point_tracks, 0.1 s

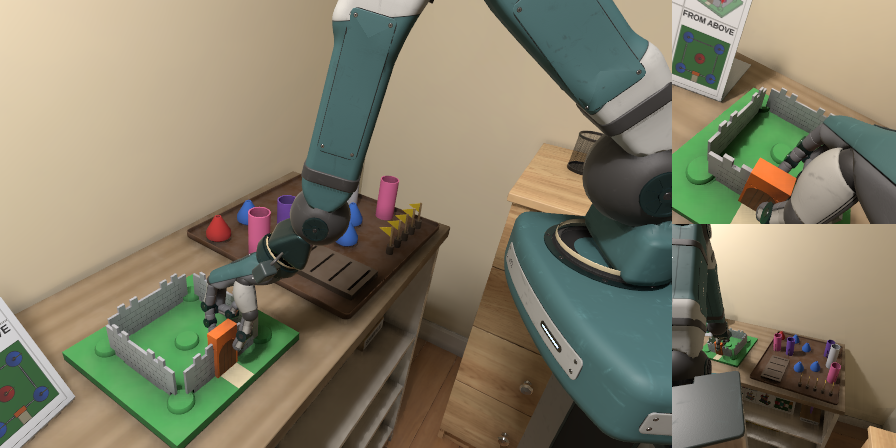R -159 159 660, -18 96 21, -83 -26 49, 20, tips 15 22 124, 15 72 125, 6 43 74. Base. Camera 557, 9 -86 -51
0: (236.0, 254.7, 0.635)
1: (235.1, 338.9, 0.650)
2: (215.0, 328.3, 0.670)
3: (0.015, 0.022, 0.124)
4: (0.015, 0.072, 0.125)
5: (0.006, 0.043, 0.074)
base: (0.000, 0.000, 0.000)

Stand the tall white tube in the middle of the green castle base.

0: (235.9, 252.5, 0.633)
1: (234.9, 336.9, 0.648)
2: (215.0, 326.3, 0.668)
3: (0.015, 0.021, 0.124)
4: (0.015, 0.071, 0.125)
5: (0.006, 0.044, 0.074)
